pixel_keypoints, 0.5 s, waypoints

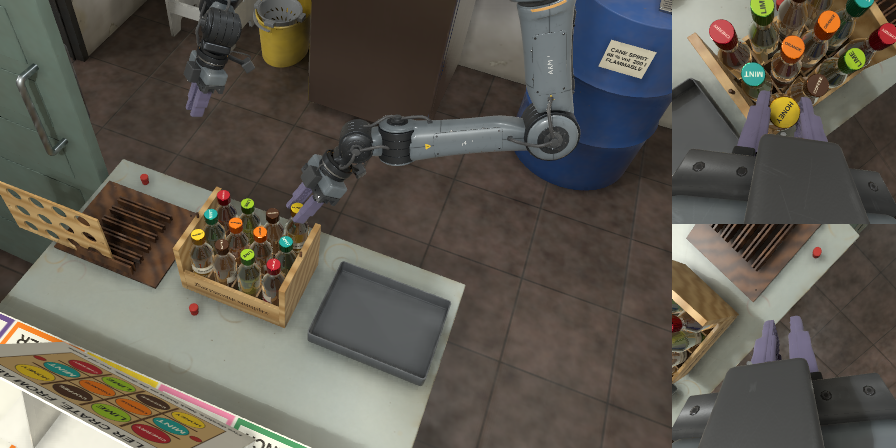R -323 -266 1436, -40 70 59, -52 -70 49, 15. L -82 -28 1331, -59 65 48, -39 -75 53, 29. Base. Camera 2134, 6 -60 -80

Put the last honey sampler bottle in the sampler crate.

R374259501 L493443532458489528464509533 B500500500
